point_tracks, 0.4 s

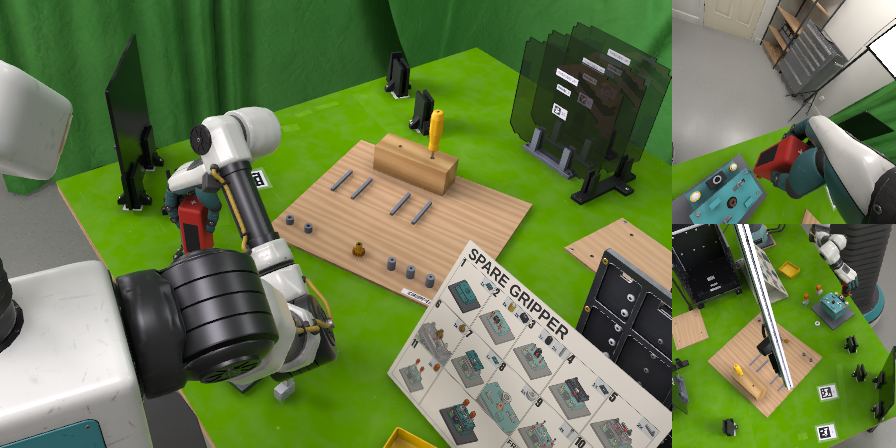R -235 -2 1227, -3 76 65, -95 -23 23, 36, tips 14 22 124, 21 72 126, 4 74 126, -12 62 121, -28 67 109. Base. Camera 1088, 3 -75 -66
0: (187.4, 163.8, 1.149)
1: (209.9, 225.7, 1.220)
2: (179.8, 218.1, 1.233)
3: (0.014, 0.022, 0.124)
4: (0.021, 0.072, 0.126)
5: (0.004, 0.074, 0.126)
6: (-0.012, 0.062, 0.121)
7: (-0.028, 0.067, 0.109)
base: (0.000, 0.000, 0.000)

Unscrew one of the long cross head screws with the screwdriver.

0: (186.3, 158.9, 1.142)
1: (204.8, 220.4, 1.216)
2: (182.8, 214.8, 1.225)
3: (0.019, 0.061, 0.109)
4: (0.020, 0.048, 0.118)
5: (0.004, 0.059, 0.121)
